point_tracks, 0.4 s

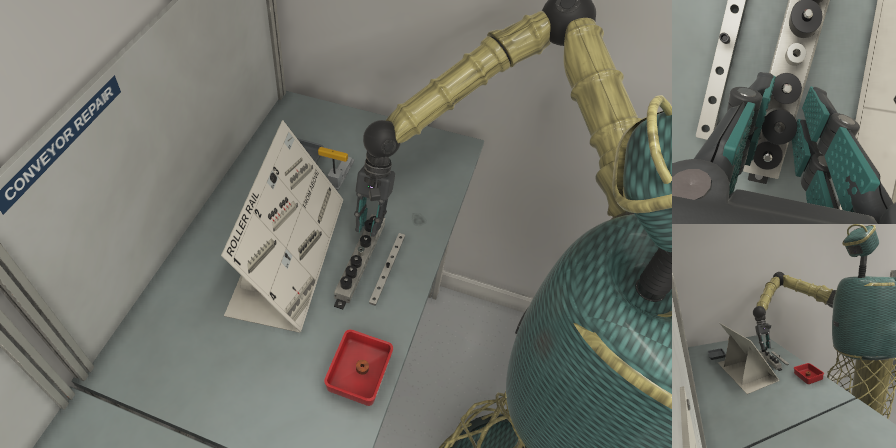R 82 -1 1513, -10 84 54, -93 -28 26, 27. Base. Camera 2128, -2 -62 -78
0: (374.5, 180.5, 1.448)
1: (376.9, 225.1, 1.506)
2: (359.1, 219.9, 1.519)
base: (0.000, 0.000, 0.000)

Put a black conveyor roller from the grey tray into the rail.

0: (374.8, 182.6, 1.453)
1: (372.1, 225.5, 1.515)
2: (364.4, 223.3, 1.521)
